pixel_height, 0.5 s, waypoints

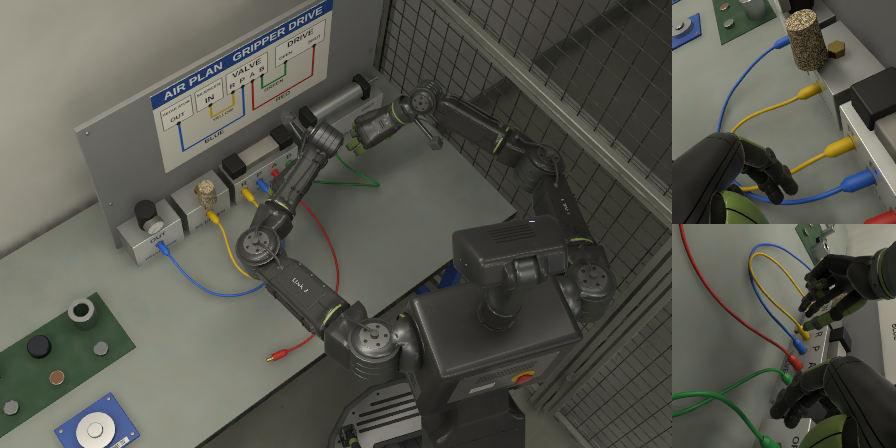R 180 1710 1157, -19 92 34, -84 3 -54, 30, tips 15 24 125, 24 69 125, 6 70 125, -10 40 66, -22 39 59. L -4 1739 1040, 2 96 29, 71 -22 67, 30, tips 15 -24 124, 24 -69 126, 6 -70 125, -10 -40 66, -21 -39 59. Base. Camera 1856, 6 88 48, 100 -6 0

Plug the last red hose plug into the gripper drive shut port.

R365142146500500500499t500500500i500499500r500500500l501500499 L286188117500500500501t500500500i499500500m500500500r500500500l500500499 B496520554
